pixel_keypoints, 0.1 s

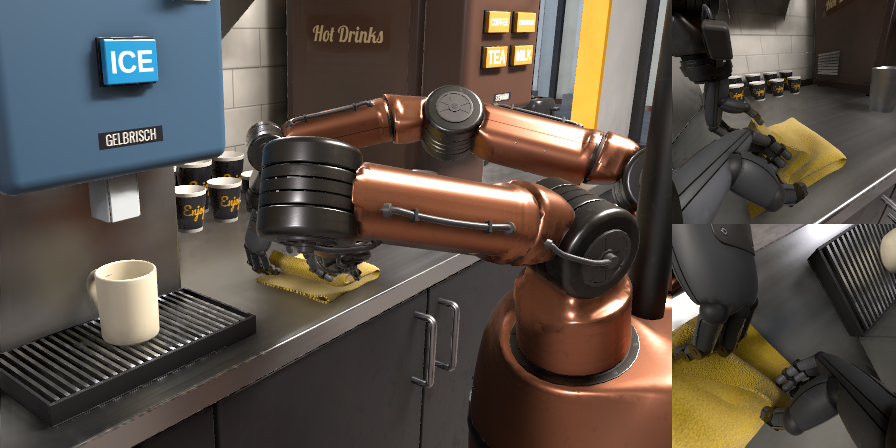R -96 62 1179, 34 53 78, -56 78 -28, 32, tips 12 18 104, 17 62 106, 3 62 105, -10 62 102. L 17 80 1123, 43 52 74, 74 27 -61, 32, tips 12 -17 104, 17 -62 105, 3 -61 105, -10 -62 102. Camera 446, 1 -96 -29

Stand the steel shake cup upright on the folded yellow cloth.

R415490497453527497434565495t500500500i500500500m500500500r500500500 L475511492520572492494557495t500500500i500500500m500500500r500500500
